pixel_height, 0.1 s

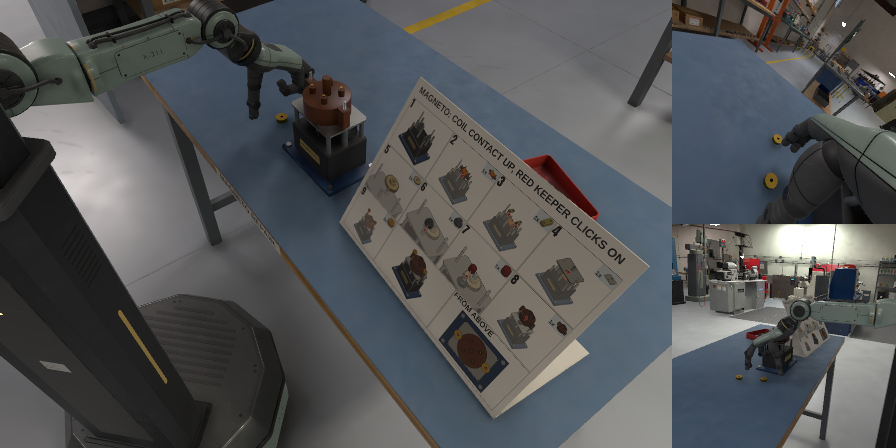R -134 680 911, 0 100 0, 77 0 64, 108, tips 20 -8 149, 31 120 150, 8 120 150, -13 48 79. Base. Camera 738, -1 77 64, 100 2 0

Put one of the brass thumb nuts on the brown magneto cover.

R278100055500500500499t500501500i499498500m500499500r500500500 B500500500
